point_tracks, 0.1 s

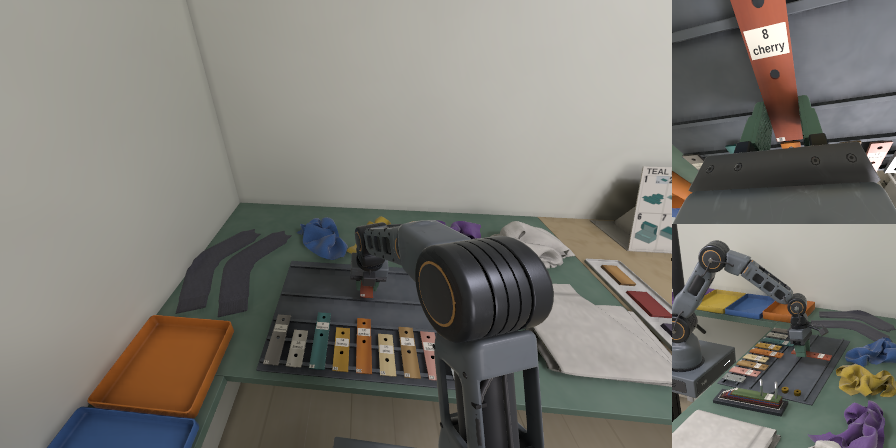R 89 170 727, 1 72 69, 100 5 -7, 35. Base. Camera 628, 0 -80 -60
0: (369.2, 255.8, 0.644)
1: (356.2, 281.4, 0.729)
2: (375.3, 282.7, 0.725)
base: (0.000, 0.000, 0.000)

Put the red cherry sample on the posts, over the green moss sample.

0: (380.8, 250.6, 0.622)
1: (367.0, 277.7, 0.707)
2: (384.8, 278.8, 0.704)
